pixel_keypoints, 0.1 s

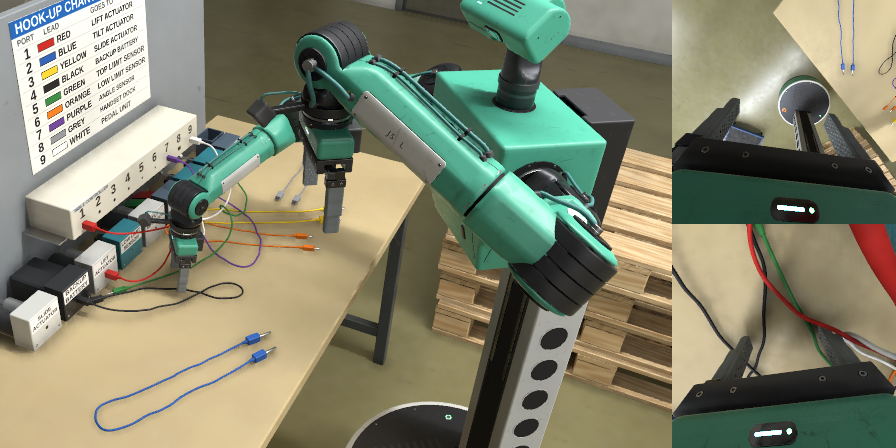R -371 119 1825, -21 84 51, -31 -55 77, 86. L -22 -34 1060, -8 83 56, -25 -56 79, 110. Base. Camera 1968, 8 -83 -56

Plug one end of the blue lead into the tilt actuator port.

R348513506346597506339556505 L490344500 B500500500
